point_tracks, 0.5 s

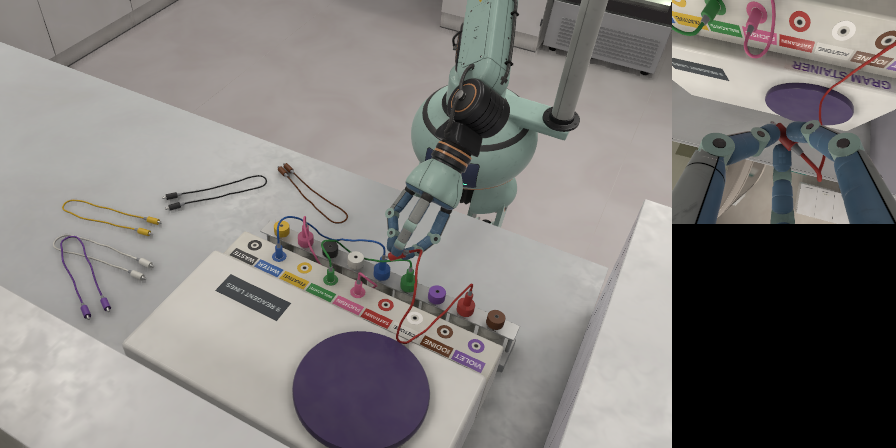R 104 38 1042, -48 87 8, 65 42 -63, 10, tips 0 -13 147, 12 4 147, -12 5 147. Base. Camera 1027, 1 -71 -70
0: (436.5, 181.0, 1.033)
1: (392.9, 242.6, 1.052)
2: (406.5, 251.0, 1.032)
3: (0.000, -0.013, 0.147)
4: (0.012, 0.004, 0.147)
5: (-0.012, 0.005, 0.147)
base: (0.000, 0.000, 0.000)

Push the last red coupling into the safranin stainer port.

0: (439.9, 187.2, 1.039)
1: (397.5, 248.4, 1.060)
2: (403.5, 253.1, 1.043)
4: (0.002, 0.003, 0.143)
5: (-0.003, 0.004, 0.143)
